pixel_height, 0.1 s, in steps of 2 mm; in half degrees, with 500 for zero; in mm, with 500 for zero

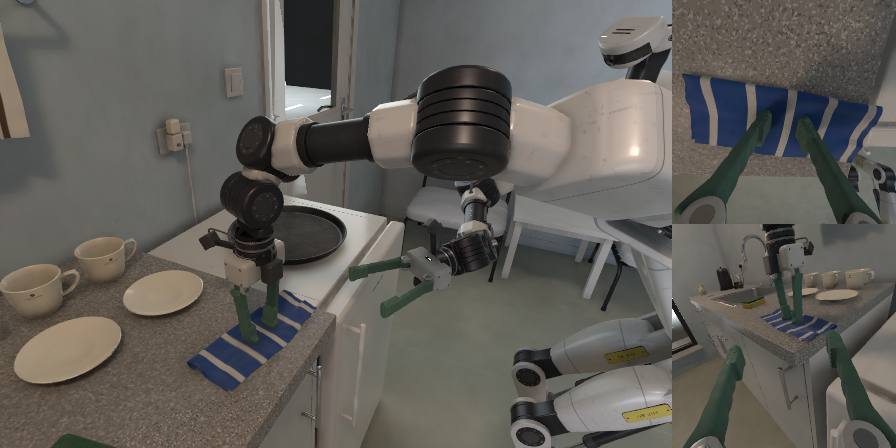R 85 452 621, -89 10 -44, -44 0 90, 110. L -117 485 544, 0 100 0, 53 0 85, 34. Camera 1412, 2 45 89, 100 -4 0

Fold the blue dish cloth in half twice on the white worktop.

R369289480 L259326463
